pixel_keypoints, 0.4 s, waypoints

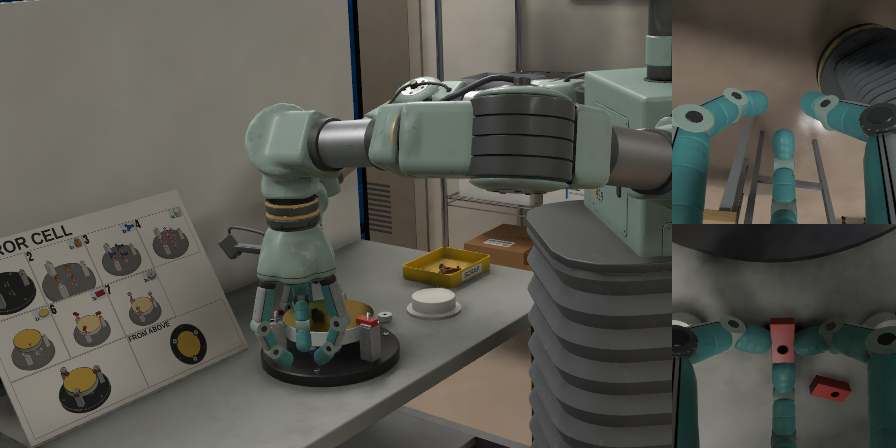R -43 175 1770, 6 96 27, -93 -4 36, 16, tips 0 -18 132, 13 8 133, -13 7 131. L -37 143 1111, 6 96 27, -2 -27 96, 29, tips 0 23 146, 20 -11 147, -19 -11 147. Base. Camera 647, -6 -96 -27

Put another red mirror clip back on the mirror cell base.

R473491480483587480473586479t500503498i496496497m502499499 L459536500467671502466698498t500500500i500500500m500500500 B500500500
